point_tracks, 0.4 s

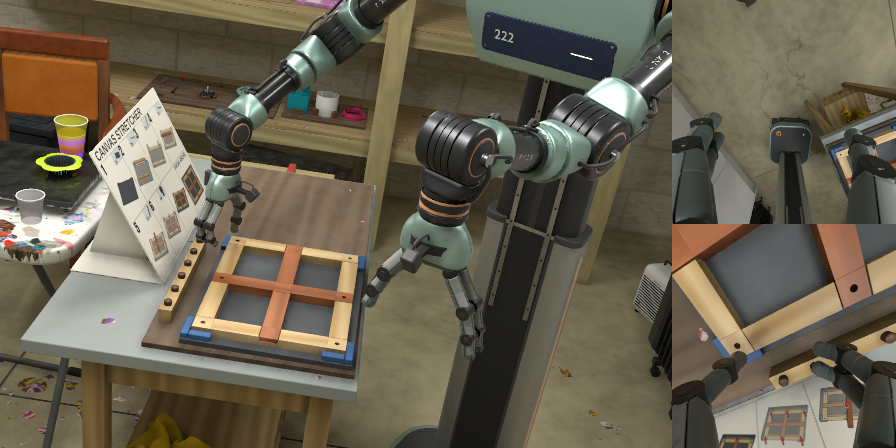R -239 22 1691, -13 88 45, -48 34 -81, 69, tips 0 -49 145, 12 37 138, -12 37 139. L 106 120 1020, -13 88 45, -82 -35 45, 126, tips 0 75 145, 12 -74 147, -12 -74 147. Base. Camera 891, 13 -88 -45
0: (223.8, 181.3, 1.637)
1: (232.3, 226.3, 1.727)
2: (207.0, 241.3, 1.655)
3: (0.000, -0.049, 0.145)
4: (0.012, 0.037, 0.138)
5: (-0.012, 0.037, 0.139)
10: (436.8, 235.0, 0.966)
11: (370.5, 296.3, 1.054)
12: (471.5, 343.1, 0.987)
13: (0.000, 0.075, 0.145)
14: (0.012, -0.074, 0.147)
15: (-0.012, -0.074, 0.147)
base: (0.000, 0.000, 0.000)

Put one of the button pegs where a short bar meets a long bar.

0: (202.7, 178.3, 1.668)
1: (208.9, 225.7, 1.743)
2: (190.4, 234.1, 1.700)
3: (0.000, -0.031, 0.129)
4: (0.012, 0.019, 0.130)
5: (-0.012, 0.019, 0.131)
10: (436.2, 235.0, 0.966)
11: (370.1, 296.3, 1.054)
12: (471.1, 343.0, 0.987)
